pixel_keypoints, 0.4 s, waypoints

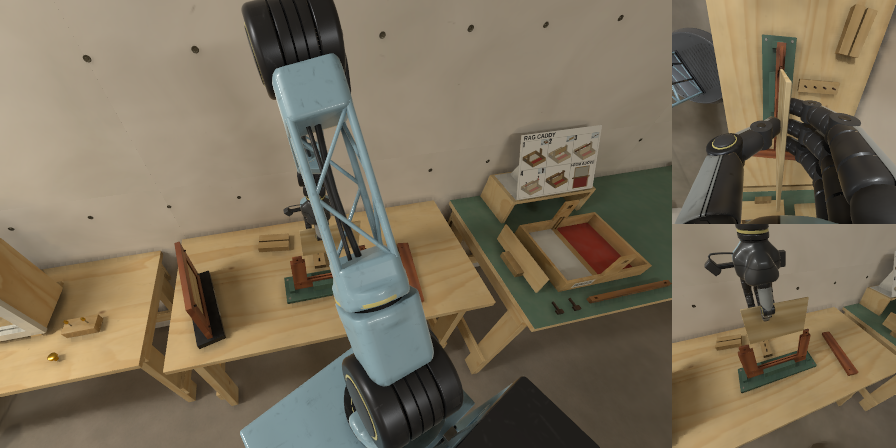R -60 26 1090, 1 61 79, -22 -77 60, 0, tips 0 -15 176, 30 9 178, 0 9 177, -30 8 178. Camera 1179, 0 -67 -74

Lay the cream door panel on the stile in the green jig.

R480480508482518505481507510t500519491i500490495m500492496r500486493
